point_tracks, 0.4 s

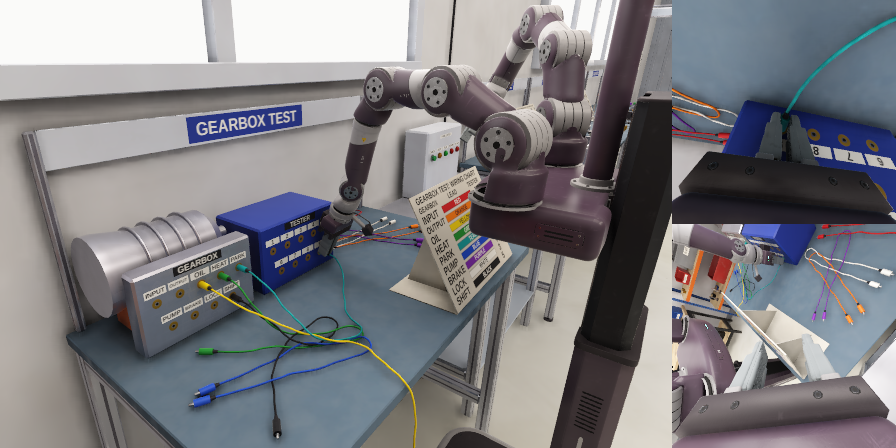R 424 -285 1329, -53 82 -22, -14 17 98, 50. L -30 74 1217, -32 77 55, -58 30 -76, 13. Base. Camera 1431, 0 -93 -36
0: (485.6, 104.7, 1.355)
1: (473.4, 129.1, 1.295)
2: (463.6, 137.4, 1.363)
10: (338.3, 216.2, 1.151)
11: (321.4, 250.3, 1.205)
12: (328.1, 246.5, 1.229)
base: (0.000, 0.000, 0.000)

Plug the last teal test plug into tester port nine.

0: (486.1, 104.6, 1.353)
1: (474.0, 129.0, 1.294)
2: (464.1, 137.2, 1.362)
10: (339.0, 216.0, 1.149)
11: (320.6, 250.8, 1.198)
12: (329.8, 245.6, 1.232)
